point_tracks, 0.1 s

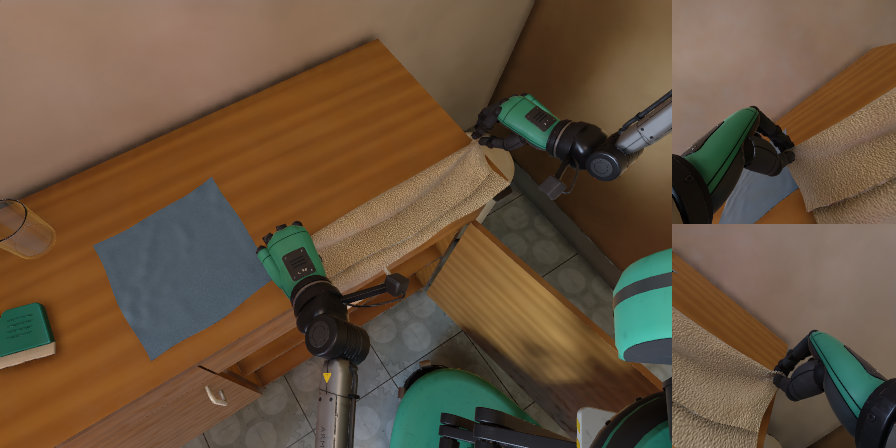R 264 -163 773, -34 5 94, -58 -80 -17, 0, tips 16 35 123, 21 49 125, 7 48 126, -13 46 121, -28 49 110. L -70 33 683, -22 -2 97, 41 91 11, 0, tips 16 -34 124, 22 -49 125, 7 -49 127, -12 -47 122, -27 -49 110. Camera 1518, -1 -44 -90
0: (530.7, 114.3, 0.660)
1: (482.7, 137.8, 0.774)
2: (476.9, 128.7, 0.771)
3: (0.016, 0.035, 0.123)
4: (0.021, 0.049, 0.125)
5: (0.007, 0.048, 0.126)
6: (-0.013, 0.046, 0.121)
7: (-0.028, 0.049, 0.110)
10: (302.4, 249.5, 0.566)
11: (293.9, 249.1, 0.684)
12: (288.7, 237.9, 0.682)
13: (0.016, -0.034, 0.124)
14: (0.022, -0.049, 0.125)
15: (0.007, -0.049, 0.127)
16: (-0.012, -0.047, 0.122)
17: (-0.027, -0.049, 0.110)

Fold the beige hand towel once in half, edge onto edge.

0: (535.1, 104.2, 0.645)
1: (484.5, 129.6, 0.759)
2: (478.5, 120.1, 0.755)
3: (0.019, 0.065, 0.110)
4: (0.019, 0.030, 0.116)
5: (0.005, 0.039, 0.120)
10: (298.3, 237.8, 0.552)
11: (289.4, 239.7, 0.670)
12: (284.0, 228.2, 0.668)
13: (0.019, -0.067, 0.109)
14: (0.019, -0.031, 0.116)
15: (0.005, -0.038, 0.121)
